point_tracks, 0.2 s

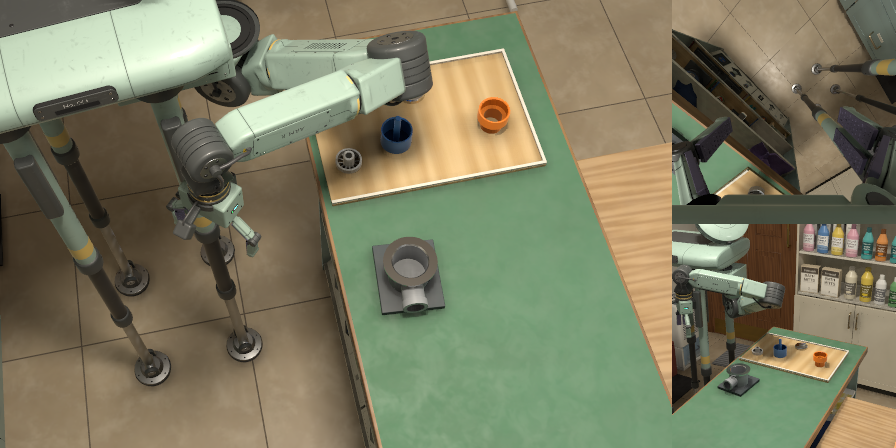R -193 17 1450, -2 49 87, -87 -45 23, 120. Camera 1423, -1 -46 -89
0: (210.5, 195.6, 1.346)
1: (253.7, 252.5, 1.435)
2: (182.6, 214.3, 1.466)

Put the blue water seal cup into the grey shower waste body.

0: (223.3, 182.8, 1.349)
1: (258.2, 234.0, 1.441)
2: (204.0, 213.2, 1.462)
